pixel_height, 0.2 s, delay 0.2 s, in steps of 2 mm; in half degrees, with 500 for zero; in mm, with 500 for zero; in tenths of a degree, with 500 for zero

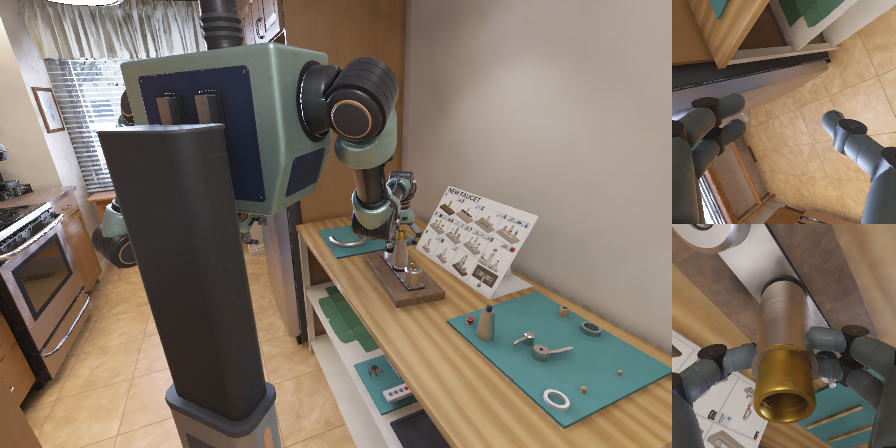R 208 497 1041, 5 99 12, -95 0 32, 32, tips 0 -26 130, 12 23 130, -12 24 131. L -314 464 1126, 17 72 68, -22 70 -68, 60, tips 0 39 145, 12 -38 147, -12 -38 146. Base. Camera 1498, -2 37 93, 100 5 0

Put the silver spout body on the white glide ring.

R400243500500500500502t500498500i500501500m500502500 L258231517500500500500t500500500i500500500m500500500 B500500500
